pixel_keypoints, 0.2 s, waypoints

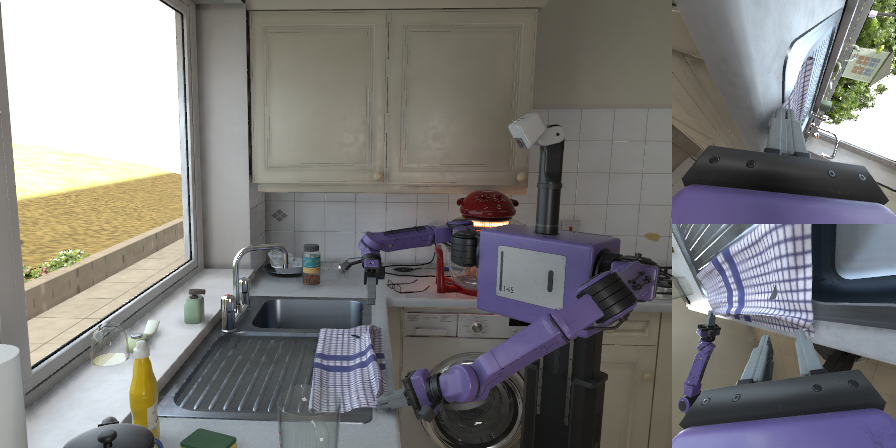R 117 247 1844, -3 84 -53, 2 54 84, 34. L 113 414 1295, -83 34 45, -36 -93 3, 2. Camera 634, 0 -99 -15

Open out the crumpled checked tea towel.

R533562466532608470532615467 L590746500542757499545766500
